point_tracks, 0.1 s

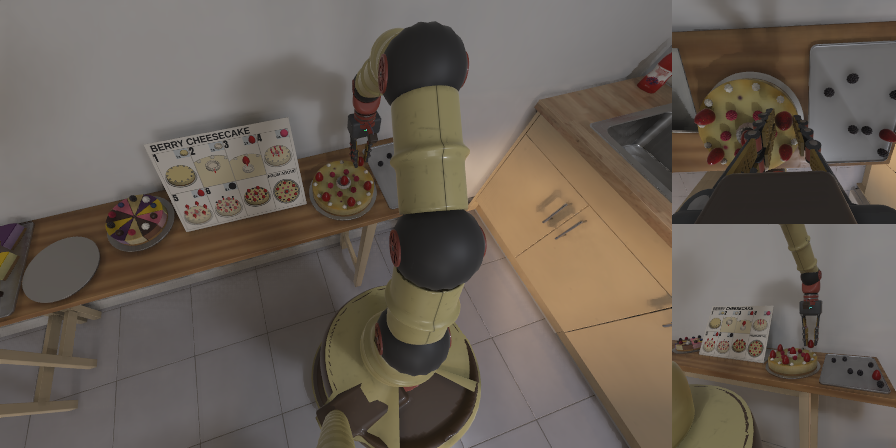R 85 -230 996, 0 49 87, 95 -26 14, 28. Base. Camera 865, 0 -49 -87
0: (362.2, 130.6, 0.892)
1: (352.9, 158.7, 0.993)
2: (365.9, 155.6, 1.000)
base: (0.000, 0.000, 0.000)

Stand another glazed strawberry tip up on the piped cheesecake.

0: (361.7, 136.1, 0.912)
1: (353.0, 163.0, 1.014)
2: (364.6, 160.3, 1.020)
